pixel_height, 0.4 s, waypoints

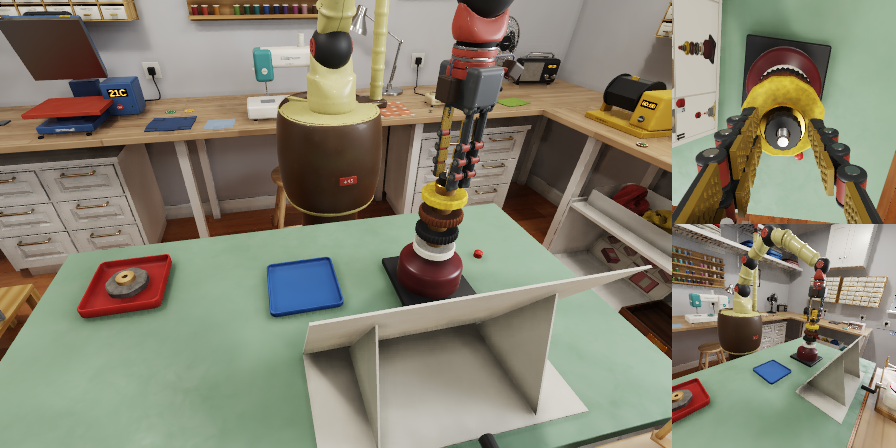R 204 278 566, 0 100 0, -38 0 93, 42. Base. Camera 547, 0 57 82, 100 0 0

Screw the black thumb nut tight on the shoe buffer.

R448170269500436500460 B500500500
